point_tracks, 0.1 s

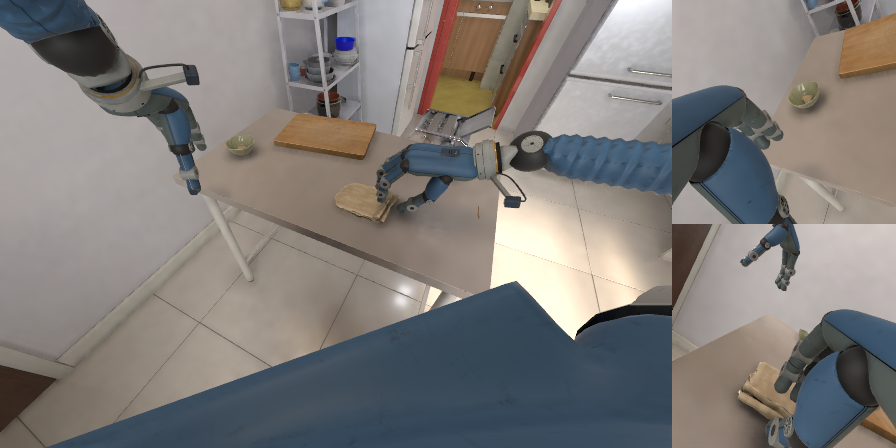R 163 -68 699, -40 50 77, -85 -52 -11, 38, tips 26 43 198, 37 107 199, 7 107 199, -22 107 194. L -348 -152 612, 0 67 74, 32 70 -64, 154, tips 26 17 196, 37 -167 198, 7 -168 200, -22 -169 194. Camera 521, 0 -67 -74
0: (421.7, 170.7, 0.606)
1: (401.6, 204.3, 0.702)
2: (384.5, 193.4, 0.696)
3: (0.026, 0.043, 0.198)
4: (0.037, 0.107, 0.199)
5: (0.007, 0.107, 0.199)
6: (-0.022, 0.107, 0.194)
10: (169.4, 112.4, 0.523)
11: (191.8, 182.4, 0.557)
12: (194.9, 143.5, 0.667)
13: (0.026, 0.017, 0.196)
14: (0.037, -0.167, 0.198)
15: (0.007, -0.168, 0.200)
16: (-0.022, -0.169, 0.194)

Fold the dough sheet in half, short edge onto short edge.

0: (415.4, 164.5, 0.599)
1: (403.0, 202.1, 0.692)
2: (382.1, 190.8, 0.694)
3: (0.026, 0.038, 0.198)
4: (0.037, 0.112, 0.199)
5: (0.007, 0.112, 0.199)
6: (-0.022, 0.113, 0.194)
10: (169.4, 112.4, 0.523)
11: (191.9, 182.4, 0.557)
12: (194.9, 143.4, 0.667)
